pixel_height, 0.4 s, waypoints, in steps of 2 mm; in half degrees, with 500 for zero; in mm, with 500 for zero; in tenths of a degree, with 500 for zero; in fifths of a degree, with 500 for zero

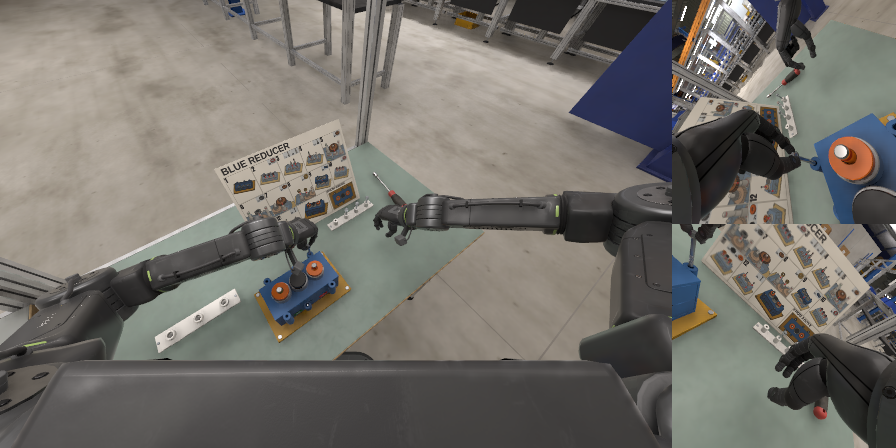R 144 569 360, 0 100 0, -59 0 81, 22, tips 13 22 105, 20 57 105, 5 57 105, -8 34 56, -18 33 50. L -79 541 299, -7 99 10, -63 3 -78, 0, tips 18 -29 105, 18 -46 106, 5 -38 52, -9 -36 47, -18 -35 43. Base. Head 0 56. Camera 1550, 0 83 56, 100 0 0

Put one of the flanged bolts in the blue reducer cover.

R383229490500500500499t500500500i500499500m500500500r499500500l499500500 L306244501500500500499t502484494i498516493m500500500r500501501l500500500 B500500500 E499500
